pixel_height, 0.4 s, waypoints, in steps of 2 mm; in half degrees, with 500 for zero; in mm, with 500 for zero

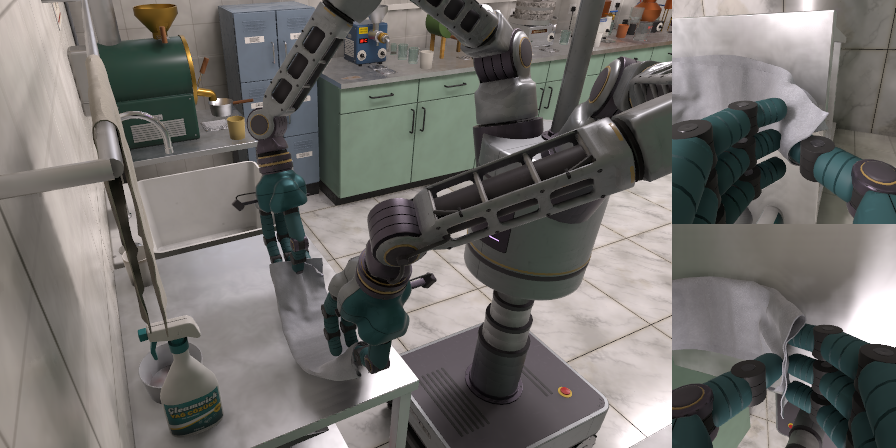R -106 711 988, 17 93 -34, -40 38 84, 0, tips 0 -15 230, 37 12 233, 0 14 234, -37 13 234. L 36 689 680, -14 94 31, 40 34 -85, 0, tips 0 14 231, 37 -9 234, 0 -14 235, -37 -10 234. Camera 1695, 0 52 86, 100 0 0

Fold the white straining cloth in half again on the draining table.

R291267475485501493499t500501500i500501500m500497499r500500500 L355348499500500500500t500497499i500500500m500505498r500500500
